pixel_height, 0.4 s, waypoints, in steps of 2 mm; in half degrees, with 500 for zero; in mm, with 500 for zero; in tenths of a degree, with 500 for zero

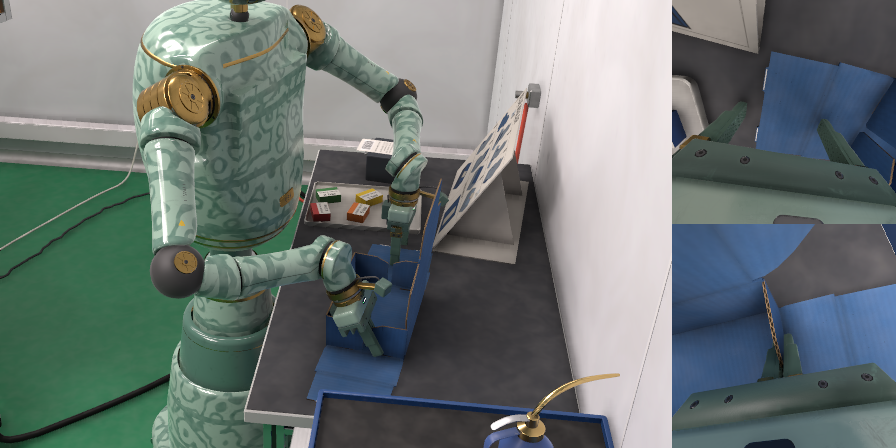R 108 1044 1300, 46 88 -13, -26 -1 -97, 2. L 174 1045 1658, -2 100 -9, -25 -9 -96, 99. Base. Camera 1912, 1 51 86, 100 -3 0

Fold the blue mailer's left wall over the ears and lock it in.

R375351430498500499498 L394256432502500500511 B500500500
